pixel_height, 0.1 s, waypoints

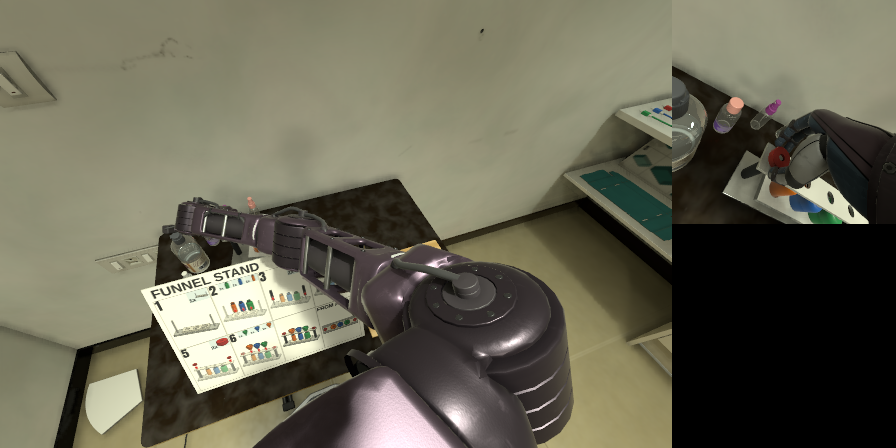R -310 609 445, 0 100 0, -1 0 100, 26, tips 10 19 104, 21 57 105, 5 58 105, -8 34 52, -18 33 47. Base. Head -42 52. Camera 741, 0 79 61, 100 0 0

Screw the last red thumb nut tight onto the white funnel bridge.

R226230132500446500503t502500500i500501500m501501500r500500502l500500502 B501501500 E505500
